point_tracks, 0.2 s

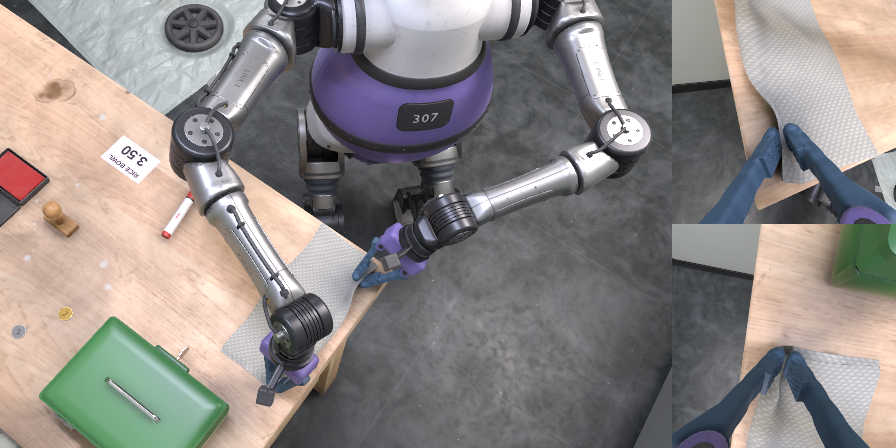R -97 264 1073, -23 58 78, -76 -61 23, 2. L 50 96 1164, -68 50 54, -67 -72 -17, 2. Camera 1108, 6 -43 -90
0: (289.8, 349.0, 0.979)
1: (282.2, 383.7, 1.070)
2: (272.7, 375.1, 1.075)
10: (410.6, 244.1, 1.100)
11: (358.0, 271.4, 1.163)
12: (366.0, 279.9, 1.166)

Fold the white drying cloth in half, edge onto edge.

0: (282.7, 345.2, 0.972)
1: (276.1, 380.8, 1.063)
2: (265.9, 371.7, 1.068)
10: (407.4, 238.5, 1.093)
11: (354.9, 266.2, 1.156)
12: (362.2, 274.1, 1.160)
